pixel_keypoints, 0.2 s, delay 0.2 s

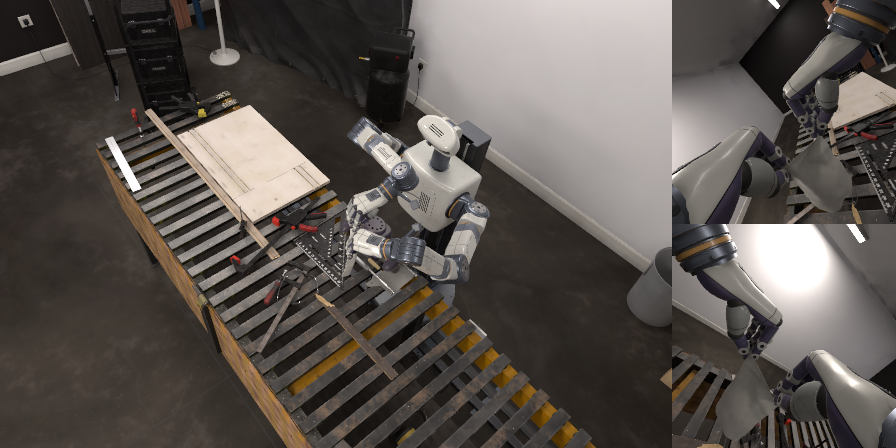R 63 9 1597, -40 72 57, -79 5 -61, 0, tips 15 43 124, 22 51 126, 4 45 124, -13 47 122, -28 49 110. L 61 78 1543, -38 41 83, 76 64 3, 0, tips 12 -46 123, 22 -49 125, 3 -51 127, -12 -47 122, -27 -48 110. Base. Camera 2492, 4 -63 -77

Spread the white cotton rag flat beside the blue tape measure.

R535461500521503500516503500t506541473i496474486m501489493r500501500l500500500 L536514500521540500516533500t510463476i495525486m502516491r500500500l500500500 B499629503
